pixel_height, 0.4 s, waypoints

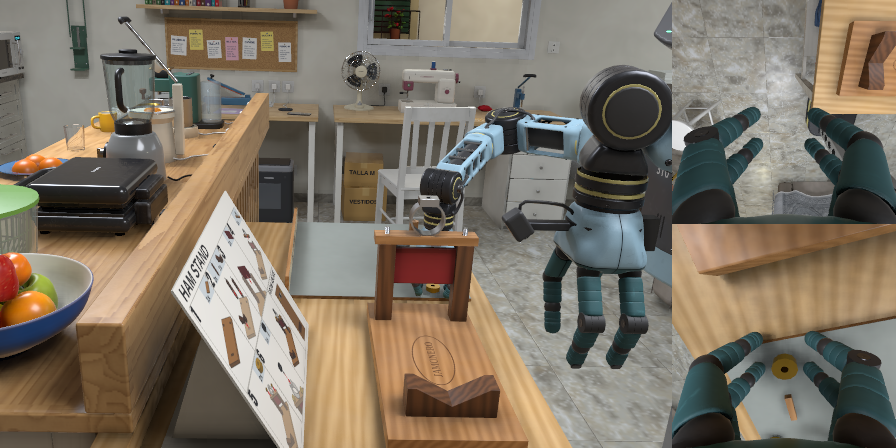R 221 546 1226, 1 100 0, -98 1 18, 41, tips 18 -29 131, 19 28 131, -19 29 131, -19 -29 131. L 248 292 549, 0 100 0, -2 0 100, 46, tips 19 31 131, 19 -31 131, -19 -31 131, -19 31 131. Base. Camera 573, 1 32 95, 100 -3 0

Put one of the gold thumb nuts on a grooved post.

R432286027500500500486t500508500i500493500m500490500r500509500 L582335281500500500499t500500500i500500500m500500500 B500500500
